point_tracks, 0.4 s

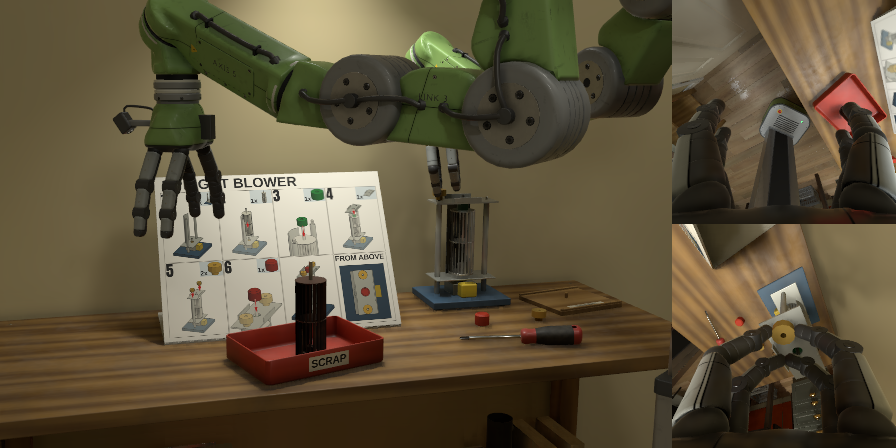R 216 -72 1617, 14 98 15, 18 -17 97, 22, tips 18 -19 147, 18 19 146, -18 7 143, -18 -5 142. L -202 -9 1089, 0 98 18, 30 -17 94, 126, tips 18 74 147, 18 -74 147, -18 -74 147, -18 74 147. Base. Camera 1298, 0 -98 -18
0: (438.1, 124.8, 1.600)
1: (445.4, 187.6, 1.597)
2: (446.4, 184.8, 1.638)
3: (0.018, -0.019, 0.147)
4: (0.018, 0.019, 0.146)
5: (-0.018, 0.007, 0.143)
6: (-0.018, -0.005, 0.142)
10: (177.7, 124.3, 1.068)
11: (205.5, 207.8, 1.158)
12: (152.8, 226.0, 1.021)
13: (0.018, 0.074, 0.147)
14: (0.018, -0.074, 0.147)
15: (-0.018, -0.074, 0.147)
16: (-0.018, 0.074, 0.147)
base: (0.000, 0.000, 0.000)

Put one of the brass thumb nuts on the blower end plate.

0: (438.5, 124.8, 1.600)
1: (450.1, 187.5, 1.599)
2: (440.7, 184.1, 1.649)
3: (0.018, -0.026, 0.146)
4: (0.018, 0.025, 0.147)
5: (-0.018, 0.016, 0.144)
6: (-0.018, -0.014, 0.143)
10: (177.8, 124.4, 1.068)
11: (205.6, 207.9, 1.158)
12: (152.9, 226.0, 1.021)
